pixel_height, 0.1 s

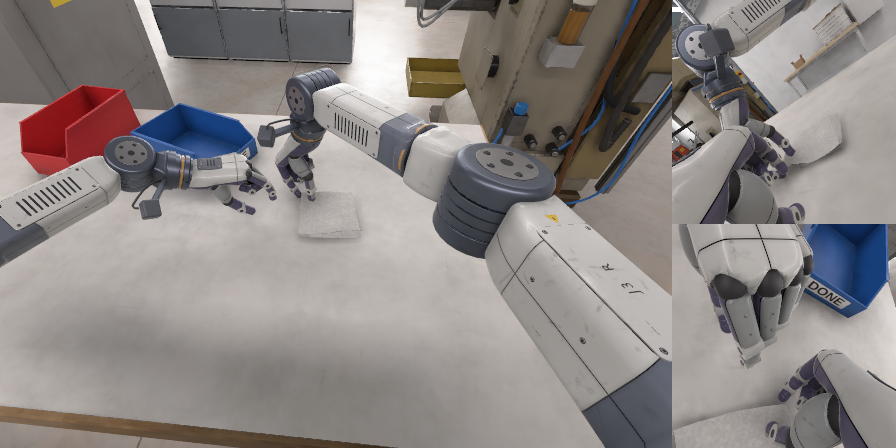R -67 466 518, 26 94 -23, -72 35 61, 13, tips 15 27 125, 15 67 126, 6 43 74, -10 41 65, -21 39 59. L -148 446 470, 45 88 15, -84 48 -26, 22, tips 15 -21 124, 15 -72 125, 7 -43 74, -10 -40 65, -22 -39 59. Base. Camera 489, 0 73 68, 100 0 0

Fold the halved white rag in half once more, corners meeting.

R302192024500500500499t500500500i499500500m500500499r500499501l500500500 L259201043t500500500i500499500m500500500r500500500l501500500 B500500500
